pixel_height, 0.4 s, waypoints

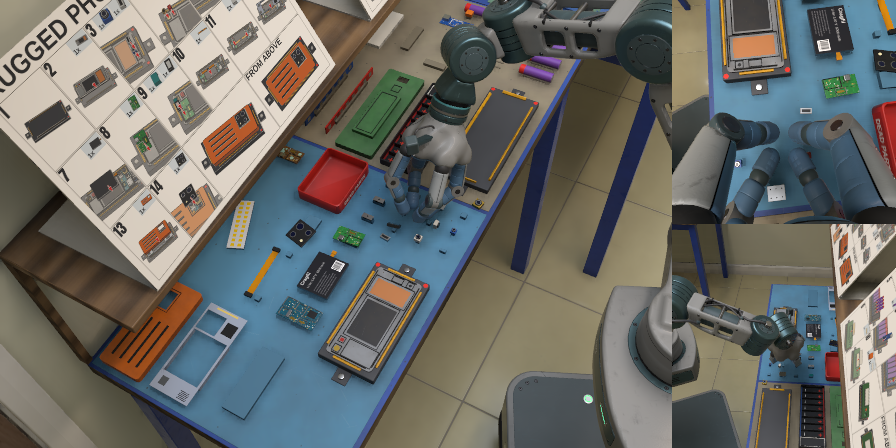R 53 1003 753, -30 87 -40, -20 35 91, 21, tips 0 -20 157, 20 0 157, 0 20 158, -20 0 157. Base. Camera 1061, -6 81 58, 100 8 0

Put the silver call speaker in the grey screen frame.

R401198058500499499501t500500500i500500500m500500500r500500500
